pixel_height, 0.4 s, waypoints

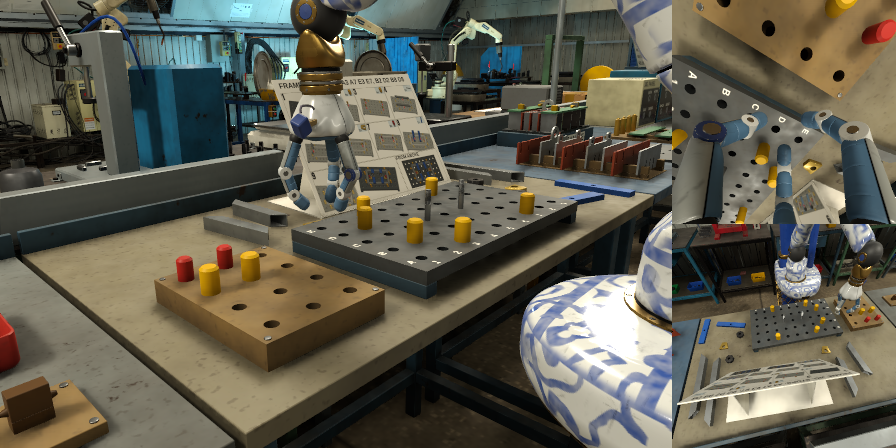R -20 190 748, 1 100 0, -70 0 72, 44, tips 0 -30 146, 26 16 146, -26 15 146. Base. Camera 298, -1 29 96, 100 2 0

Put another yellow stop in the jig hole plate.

R250232092500500500501t500499500i500500500m500500500
